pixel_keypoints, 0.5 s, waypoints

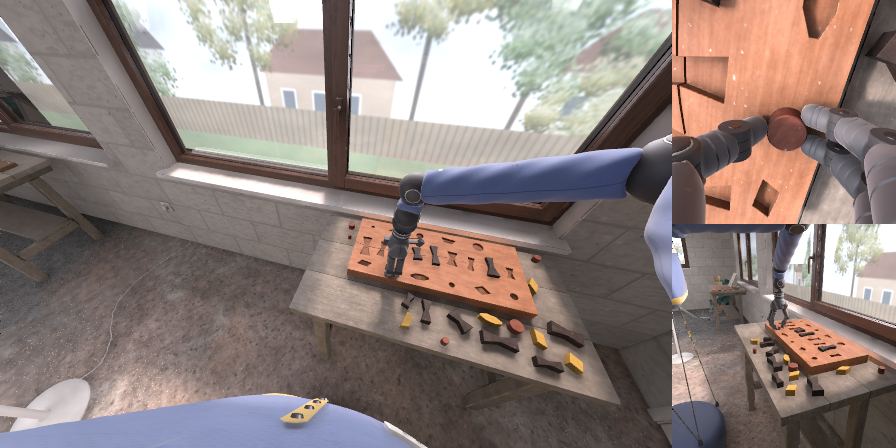R 212 160 866, -1 71 70, -13 70 -71, 29, tips 0 -26 176, 15 24 178, -15 27 178. Base. Camera 791, 0 -71 -71

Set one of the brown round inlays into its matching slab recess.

R562530474554550484557571467t500491500i500511500m500508500 B500500500
